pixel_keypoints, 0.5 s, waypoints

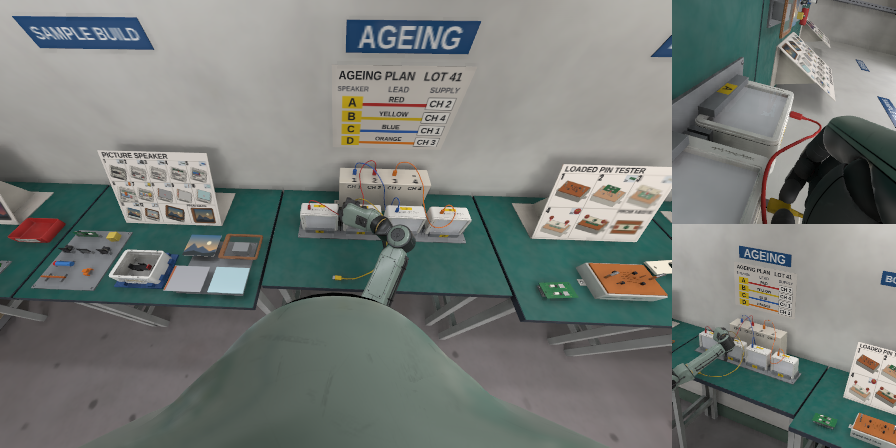R 64 -69 856, -2 -52 85, -99 -8 -7, 1, tips 22 40 128, 25 67 131, 8 53 80, -14 50 72. Base. Camera 1575, 0 -58 -82

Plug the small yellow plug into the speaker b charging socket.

R518496502516472502514471502t501504499i501496498m500500499r500501499 B500500500
